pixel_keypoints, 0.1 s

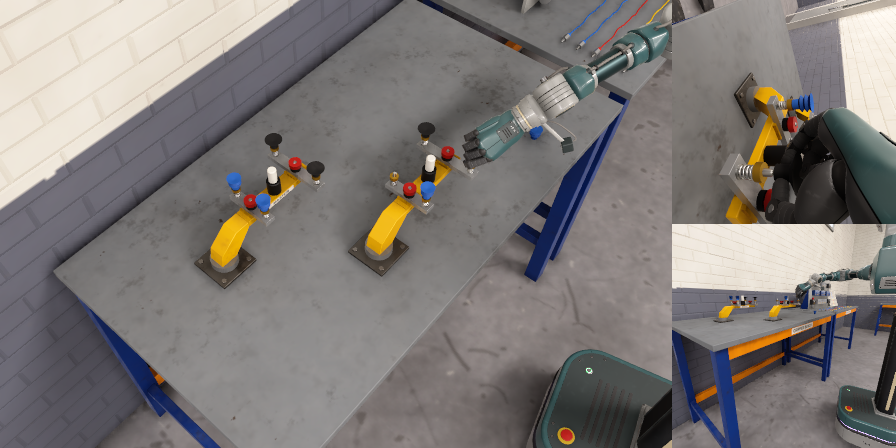R 291 -146 1497, -52 21 83, -61 58 -53, 4, tips 18 32 106, 19 58 109, 6 44 66, -10 42 59, -21 41 53. Base. Camera 2155, -2 -58 -82

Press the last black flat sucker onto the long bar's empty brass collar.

R670374500632397499628403501t500501499i501496498m500500500r500500500l500500500 B500500500
